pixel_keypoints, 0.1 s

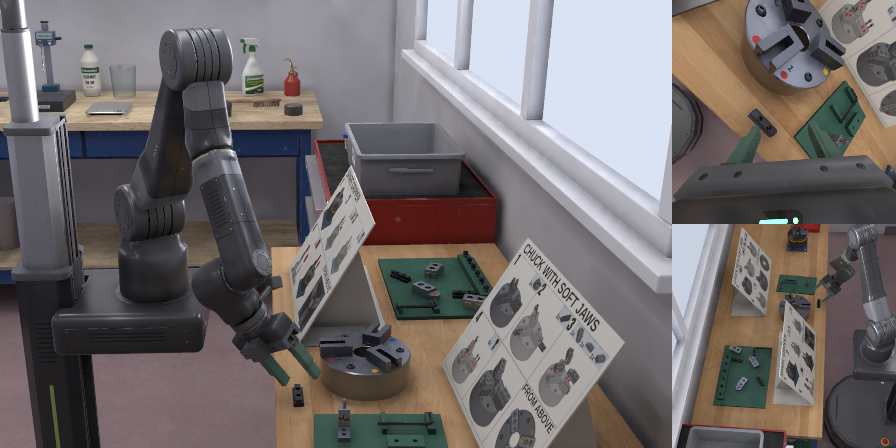R -67 266 1471, 57 75 33, 72 -28 -63, 68. Base. Camera 805, 1 -94 -33

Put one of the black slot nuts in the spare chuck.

R434642496441730492484719504 B500500500
